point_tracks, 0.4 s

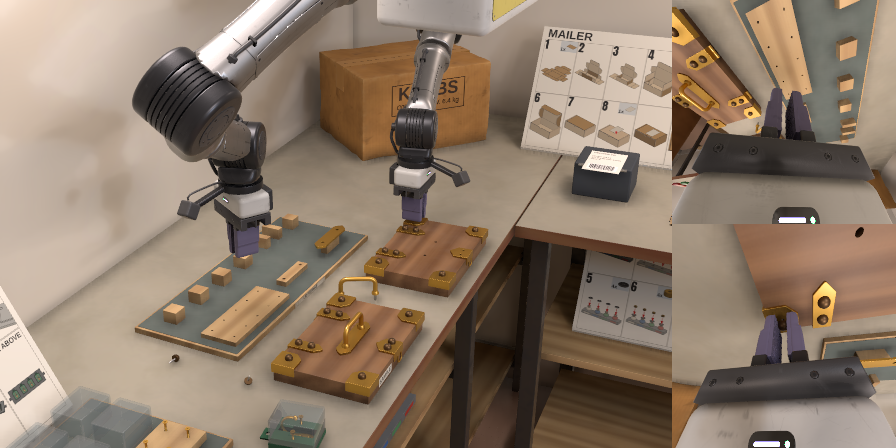R 153 -23 1914, 0 91 42, -41 39 -82, 11. L -148 35 1566, 0 90 43, -53 -36 77, 9. Base. Camera 1648, -1 -90 -43
0: (414.8, 153.8, 1.863)
1: (415.7, 208.2, 1.927)
2: (410.2, 214.1, 1.901)
10: (239.4, 175.4, 1.514)
11: (238.6, 241.2, 1.577)
12: (247.0, 248.1, 1.554)
base: (0.000, 0.000, 0.000)

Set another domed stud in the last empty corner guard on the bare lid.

0: (415.0, 155.9, 1.864)
1: (415.3, 210.3, 1.927)
2: (410.5, 215.6, 1.905)
10: (239.3, 175.4, 1.514)
11: (238.5, 241.1, 1.577)
12: (247.0, 248.1, 1.554)
base: (0.000, 0.000, -0.001)
